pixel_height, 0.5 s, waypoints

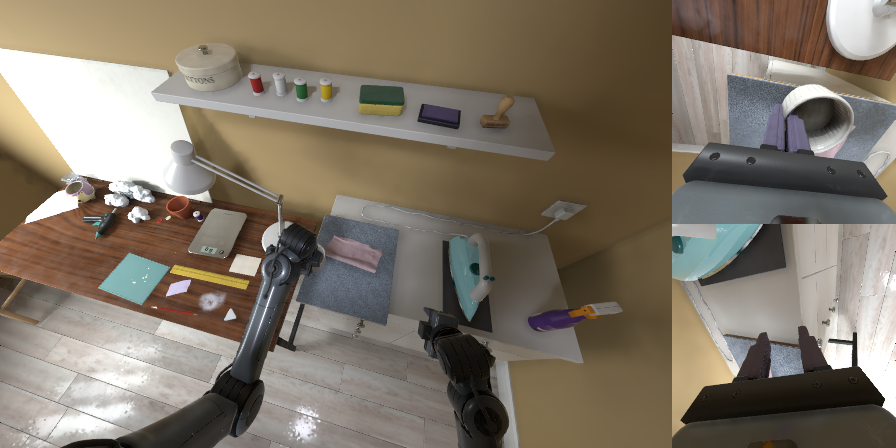R 251 663 112, 11 88 46, -20 47 -86, 40. L -88 693 276, 1 100 7, 23 -7 97, 7. Base. Camera 784, 0 84 54, 100 0 0

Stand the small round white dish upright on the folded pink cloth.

R427319121 L341256093500501499493 B500500500
